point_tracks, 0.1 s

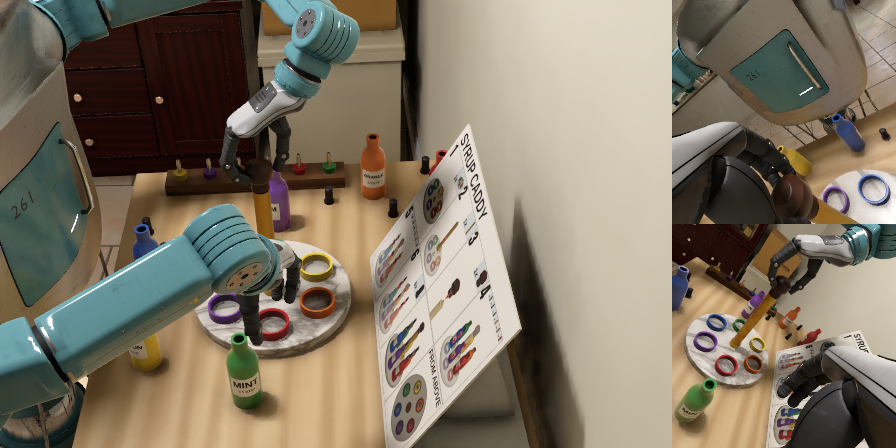R -80 107 1095, 4 77 64, 33 -61 72, 59, tips 15 10 124, 21 84 125, 4 84 125. L -109 -79 1298, 3 77 64, 91 -28 30, 38, tips 14 -19 124, 24 -72 125, 5 -72 125. Base. Camera 1026, -4 -77 -64
0: (259.6, 236.4, 1.018)
1: (255.4, 335.3, 1.066)
2: (280.9, 290.1, 1.123)
3: (0.015, 0.010, 0.124)
4: (0.021, 0.084, 0.125)
5: (0.004, 0.084, 0.125)
10: (250.6, 95.1, 1.221)
11: (277.2, 162.0, 1.306)
12: (239.0, 172.8, 1.289)
13: (0.014, -0.019, 0.124)
14: (0.024, -0.072, 0.125)
15: (0.005, -0.072, 0.125)
base: (0.000, 0.000, 0.000)

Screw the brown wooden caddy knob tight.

0: (259.9, 236.4, 1.018)
1: (255.6, 335.4, 1.066)
2: (281.3, 290.0, 1.123)
10: (251.2, 94.8, 1.221)
11: (282.6, 160.3, 1.309)
12: (234.8, 173.8, 1.288)
13: (0.015, -0.010, 0.125)
14: (0.024, -0.083, 0.125)
15: (0.005, -0.083, 0.125)
